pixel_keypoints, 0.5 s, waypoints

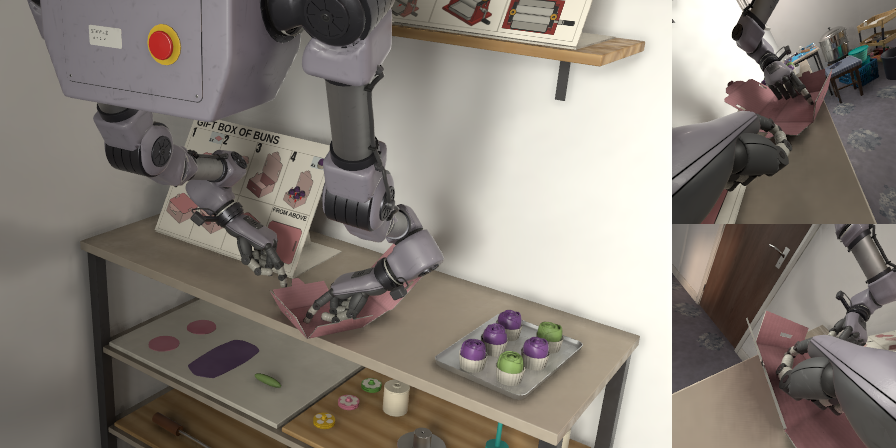R 8 202 1597, -23 89 40, -93 -32 16, 0, tips 33 78 94, 27 112 121, 5 40 64, -11 38 58, -27 36 55. L -160 117 1718, 7 97 22, -96 0 29, 0, tips 33 -78 95, 26 -104 123, 5 -40 63, -11 -38 58, -27 -36 55. Base. Camera 764, 4 -93 -36

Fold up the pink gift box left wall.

R517576500508658500498654500t500501500i499494502m500500500r500500500l500500501 L426502475427588474436588474t500499500i502486495m500500500r500501501l500500500 B500500500
